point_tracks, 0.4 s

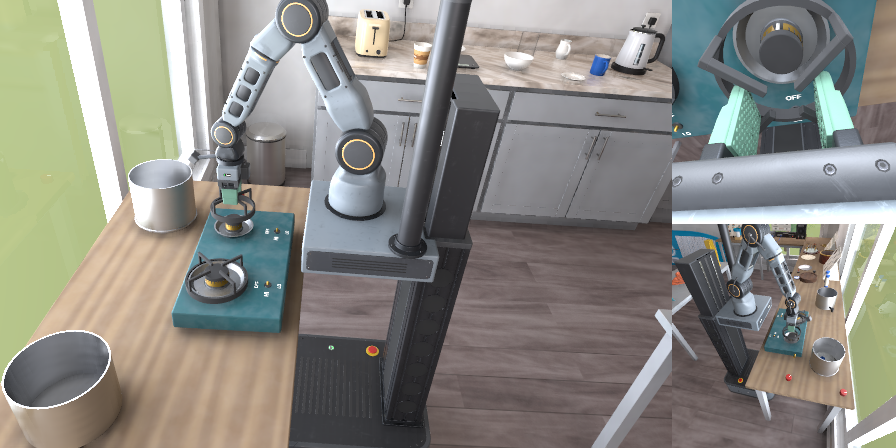R -279 -80 1339, -7 82 57, 1 -57 82, 46. Base. Camera 892, 8 -82 -57
0: (229.3, 153.4, 1.270)
1: (229.1, 199.9, 1.312)
2: (233.6, 187.1, 1.366)
base: (0.000, 0.000, 0.000)

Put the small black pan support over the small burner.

0: (228.1, 154.5, 1.268)
1: (228.3, 199.9, 1.314)
2: (232.0, 189.3, 1.358)
